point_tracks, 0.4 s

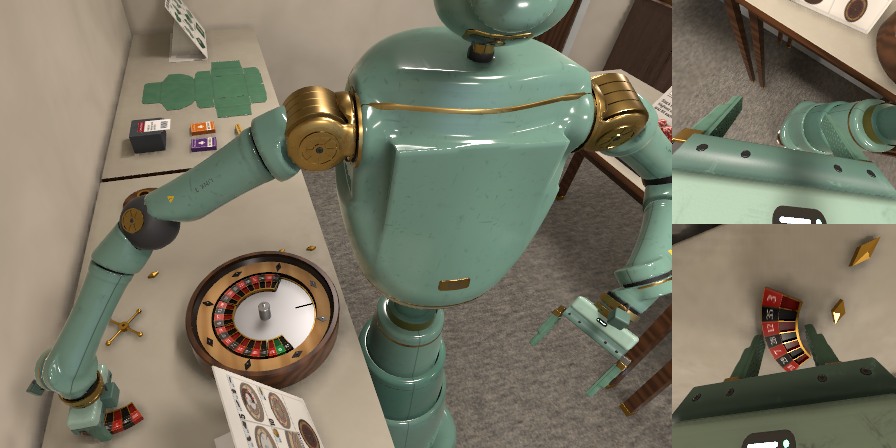R -463 396 867, -3 73 68, -21 -67 71, 57. L 425 262 801, -55 79 26, -56 -58 59, 110. Base. Camera 1754, 3 -73 -68
0: (84.8, 391.0, 0.785)
1: (103.2, 437.8, 0.840)
2: (109.7, 400.0, 0.894)
10: (608.2, 315.9, 0.770)
11: (533.2, 337.3, 0.839)
12: (593.9, 391.3, 0.762)
base: (0.000, 0.000, 0.000)

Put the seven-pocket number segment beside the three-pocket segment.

0: (85.2, 391.1, 0.785)
1: (104.5, 432.3, 0.847)
2: (109.1, 405.2, 0.886)
10: (608.2, 315.9, 0.770)
11: (533.3, 337.3, 0.839)
12: (593.9, 391.4, 0.762)
